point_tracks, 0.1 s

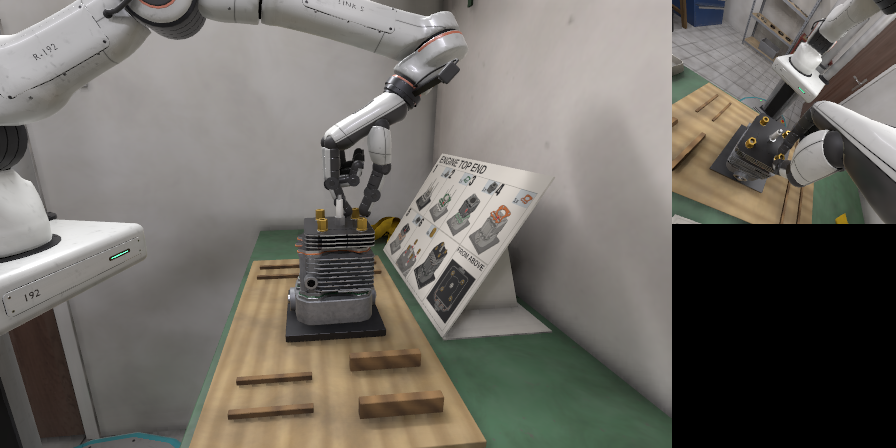R 35 -31 615, 2 97 26, -100 3 -5, 0, tips 21 52 176, 23 82 177, 9 62 101, -14 57 90, -30 56 81. Base. Camera 1144, -1 -96 -28
0: (354.6, 134.3, 0.584)
1: (360.5, 204.9, 0.616)
2: (349.1, 205.2, 0.615)
3: (0.021, 0.052, 0.176)
4: (0.023, 0.082, 0.177)
5: (0.009, 0.062, 0.101)
6: (-0.014, 0.057, 0.090)
7: (-0.030, 0.056, 0.081)
base: (0.000, 0.000, 0.000)

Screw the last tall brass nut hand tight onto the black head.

0: (354.8, 134.4, 0.583)
1: (360.1, 205.4, 0.612)
2: (349.2, 204.6, 0.619)
3: (0.023, 0.067, 0.172)
4: (0.025, 0.068, 0.173)
5: (0.009, 0.062, 0.097)
6: (-0.014, 0.057, 0.086)
7: (-0.029, 0.057, 0.077)
